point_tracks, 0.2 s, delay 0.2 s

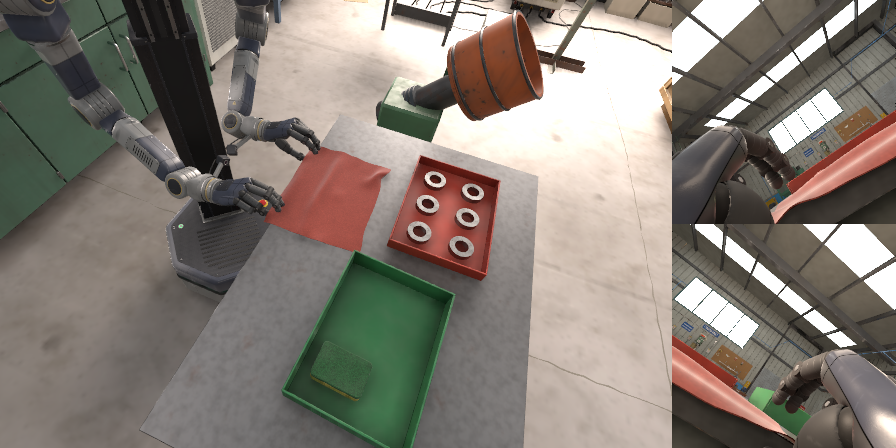R -149 -35 810, 78 57 25, 50 -34 -79, 38, tips 15 20 124, 24 73 125, 6 74 125, -10 40 66, -22 40 59. L -71 -192 929, 78 57 25, -50 34 79, 38, tips 15 -20 124, 23 -73 126, 7 -74 125, -10 -40 66, -22 -40 59. Camera 1511, 7 -57 -82
0: (228.9, 178.0, 0.780)
1: (268.1, 212.8, 0.833)
2: (276.7, 203.6, 0.787)
3: (0.015, 0.020, 0.124)
4: (0.024, 0.073, 0.125)
5: (0.006, 0.074, 0.125)
6: (-0.010, 0.040, 0.066)
7: (-0.022, 0.040, 0.059)
10: (272.7, 124.1, 0.899)
11: (304.4, 157.8, 0.952)
12: (313.9, 146.9, 0.906)
13: (0.015, -0.020, 0.124)
14: (0.023, -0.073, 0.126)
15: (0.007, -0.074, 0.125)
16: (-0.010, -0.040, 0.066)
17: (-0.022, -0.040, 0.059)

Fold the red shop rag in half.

0: (228.9, 178.0, 0.780)
1: (269.0, 211.9, 0.828)
2: (275.7, 204.6, 0.792)
3: (0.015, 0.027, 0.124)
4: (0.024, 0.067, 0.125)
5: (0.006, 0.066, 0.125)
10: (272.7, 124.1, 0.899)
11: (305.4, 156.7, 0.947)
12: (312.8, 148.1, 0.911)
13: (0.015, -0.026, 0.124)
14: (0.023, -0.065, 0.126)
15: (0.007, -0.066, 0.125)
